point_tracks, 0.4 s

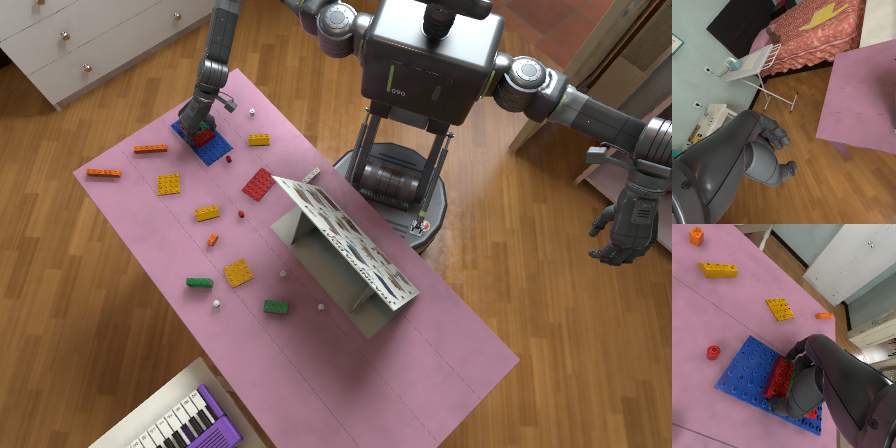R -406 -265 1381, -1 36 93, -76 60 -24, 38, tips 12 10 124, 14 81 125, 6 45 63, -10 43 56, -22 41 51. L 503 35 876, -3 36 93, 9 -93 37, 26, tips 15 -26 124, 21 -67 126, 4 -67 125, -12 -68 122, -28 -70 109. Base. Camera 1223, 3 -37 -93
0: (190.5, 112.7, 1.269)
1: (209.7, 130.5, 1.388)
2: (193.7, 141.2, 1.373)
3: (0.012, 0.010, 0.124)
4: (0.014, 0.081, 0.125)
5: (0.006, 0.045, 0.063)
6: (-0.010, 0.043, 0.056)
7: (-0.022, 0.041, 0.051)
10: (635.7, 217.9, 0.765)
11: (593.9, 230.2, 0.885)
12: (596.8, 252.5, 0.868)
13: (0.015, -0.026, 0.124)
14: (0.021, -0.067, 0.126)
15: (0.004, -0.067, 0.125)
16: (-0.012, -0.068, 0.122)
17: (-0.028, -0.070, 0.109)
base: (0.000, 0.000, 0.000)

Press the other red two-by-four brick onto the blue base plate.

0: (191.4, 112.3, 1.271)
1: (208.3, 131.8, 1.388)
2: (196.4, 139.6, 1.377)
3: (0.018, 0.045, 0.116)
4: (0.018, 0.048, 0.117)
6: (-0.011, 0.042, 0.056)
7: (-0.021, 0.041, 0.051)
10: (634.6, 217.9, 0.764)
11: (593.1, 230.1, 0.884)
12: (595.9, 252.5, 0.867)
16: (-0.012, -0.069, 0.122)
